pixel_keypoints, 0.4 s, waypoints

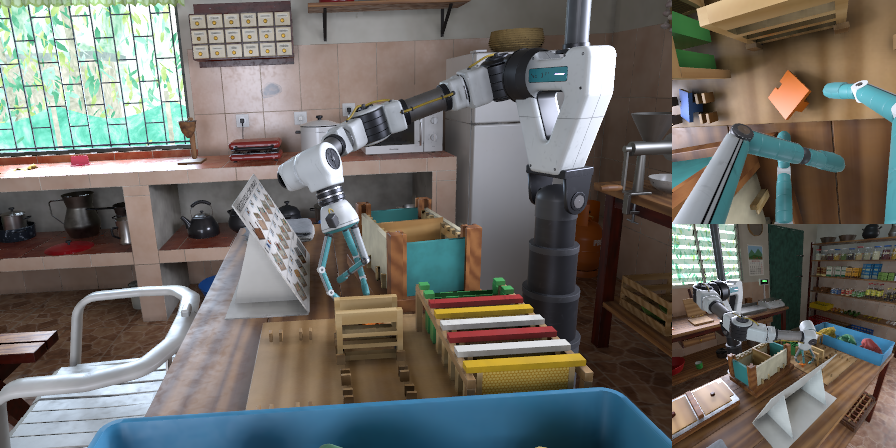R 60 148 1062, 33 95 2, -73 24 64, 75, tips 0 53 154, 45 26 199, -23 13 200. Base. Camera 496, -4 -96 -26

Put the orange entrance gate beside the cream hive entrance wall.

R488537541530591510503620516t500500500i500500500m499500500
